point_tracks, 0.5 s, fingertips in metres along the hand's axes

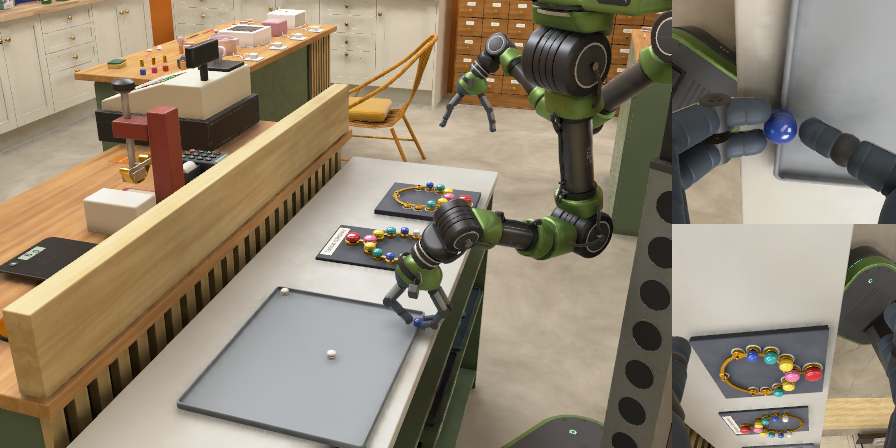R 392 -295 2174, -8 98 17, 95 13 -30, 126, tips 0 -75 146, 12 74 147, -12 74 147. L 161 199 1451, 2 92 40, -95 -11 31, 18, tips 0 18 129, 12 -16 131, -12 -18 131. Base. Camera 1608, 0 -91 -41
0: (471.5, 82.5, 2.153)
1: (442.6, 121.4, 2.195)
2: (491.9, 125.8, 2.152)
3 thumb: (0.000, -0.075, 0.146)
4 index: (0.012, 0.074, 0.147)
5 middle: (-0.012, 0.074, 0.147)
10: (417.9, 269.6, 1.403)
11: (407.1, 322.2, 1.457)
12: (425.8, 325.1, 1.445)
13 thumb: (0.000, 0.018, 0.129)
14 index: (0.012, -0.016, 0.131)
15 middle: (-0.012, -0.018, 0.131)
base: (0.000, 0.000, 0.000)

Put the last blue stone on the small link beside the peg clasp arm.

0: (471.6, 82.5, 2.153)
1: (442.7, 121.4, 2.195)
2: (491.9, 125.8, 2.152)
10: (415.7, 270.9, 1.406)
11: (407.1, 323.8, 1.459)
12: (426.0, 326.2, 1.447)
14 index: (0.012, -0.017, 0.131)
15 middle: (-0.012, -0.017, 0.131)
